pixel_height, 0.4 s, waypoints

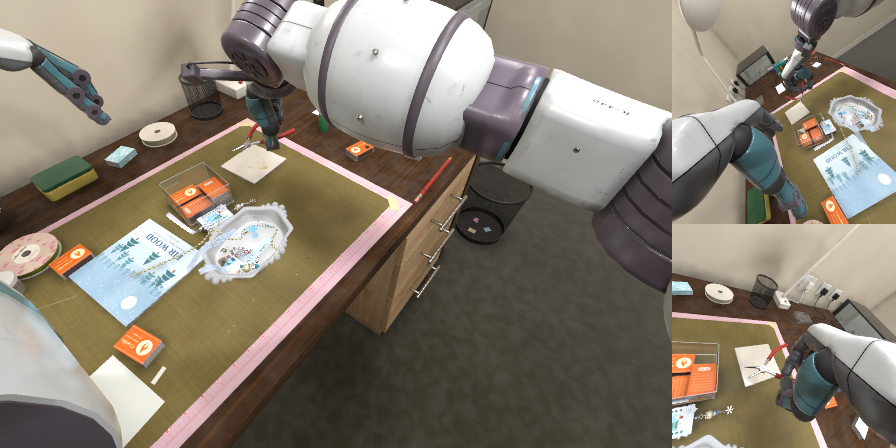R -119 381 549, 1 100 -1, -16 1 99, 0, tips 24 47 133, 28 68 136, 9 56 79. L -390 266 400, 0 100 0, -61 0 -79, 119, tips 21 14 152, 30 -130 154, 6 -130 154. Camera 475, 0 74 67, 100 0 0

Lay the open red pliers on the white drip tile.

R247139073501488501501t501508496i501491495m500500500 L043133209500500500500
